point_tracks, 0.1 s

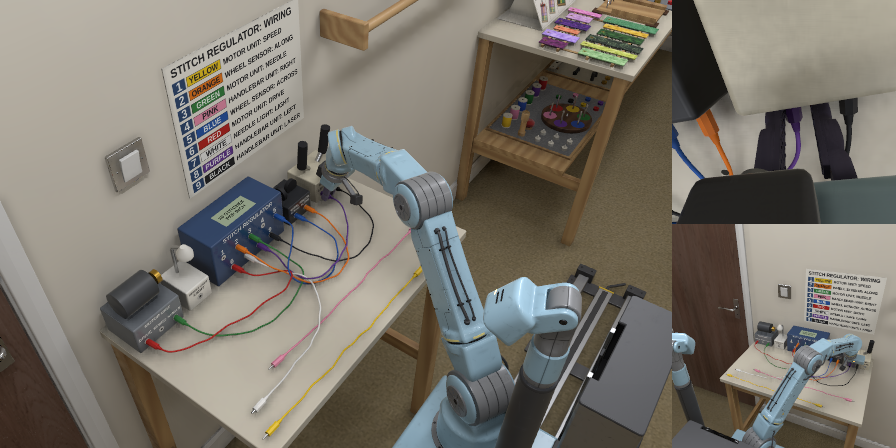R -25 -76 1657, -24 58 78, 59 -55 59, 20. Base. Camera 1939, -1 -74 -67
0: (336.4, 164.7, 1.564)
1: (320.9, 198.1, 1.646)
2: (329.9, 190.4, 1.669)
base: (0.000, 0.000, 0.000)

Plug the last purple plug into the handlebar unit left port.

0: (337.2, 162.3, 1.556)
1: (321.6, 196.0, 1.638)
2: (330.6, 188.2, 1.662)
